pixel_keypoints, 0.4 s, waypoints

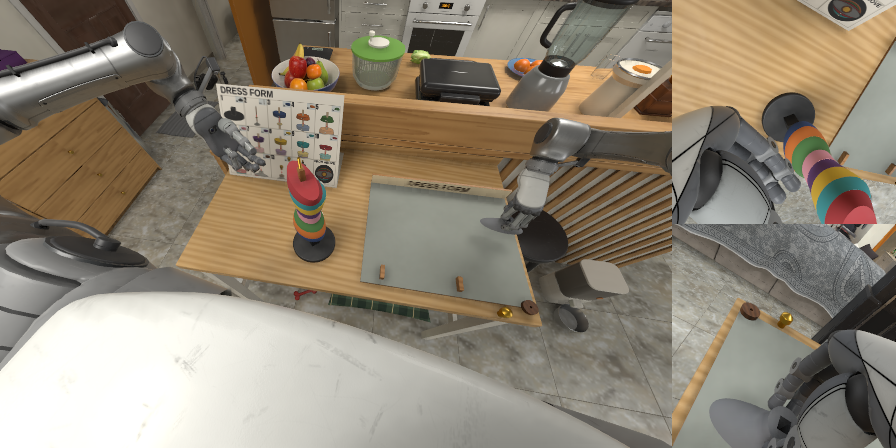R 512 -14 664, 0 52 86, -37 80 -48, 27, tips 15 30 136, 26 72 137, 7 75 138, -11 43 72. L -182 -148 503, 78 58 -23, 5 -43 -90, 27, tips 14 -24 135, 25 -68 137, 7 -66 137, -11 -43 72. Base. Camera 655, 0 -51 -86

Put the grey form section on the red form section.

R688411324655456349652469358t504521495i498488497m500492498r500500499 L383362500415387493421413505t500500500i500500500m500500500r500500500 B500500500
